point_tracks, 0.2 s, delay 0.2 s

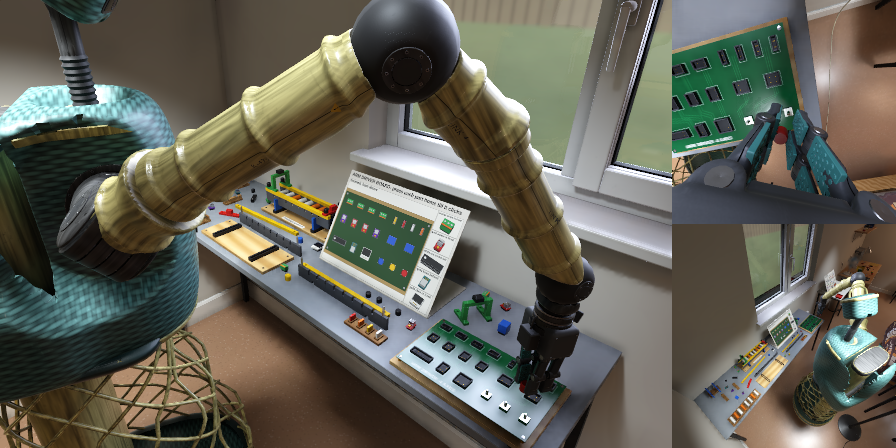R 371 290 852, -1 88 47, 24 46 -85, 18. Base. Camera 1515, -1 -88 -47
0: (547.7, 328.7, 0.795)
1: (527.1, 370.5, 0.868)
2: (539.4, 385.7, 0.836)
base: (0.000, 0.000, 0.000)

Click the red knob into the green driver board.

0: (550.4, 347.9, 0.807)
1: (533.2, 391.2, 0.872)
2: (539.8, 399.6, 0.855)
base: (0.000, 0.000, -0.001)
